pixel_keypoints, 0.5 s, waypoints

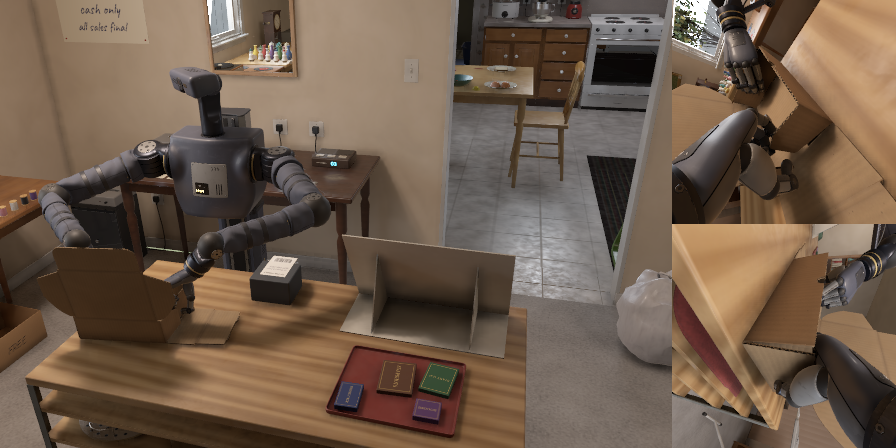R -662 242 1647, -13 92 -36, 97 5 -23, 14, tips 14 39 123, 22 68 125, 4 67 125, -12 65 122, -27 65 109. L -428 242 1618, -4 99 11, 98 7 -20, 11, tips 17 -27 107, 18 -64 108, 6 -44 74, -10 -40 66, -22 -39 60. Base. Camera 945, -3 -90 -43

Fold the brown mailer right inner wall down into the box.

R270569500254631499260632501t505530485i499485495m500491497r500495499l500500500 L341568500344634501337632499t500494500i501510500m499500500r500500500l500500500 B500500500
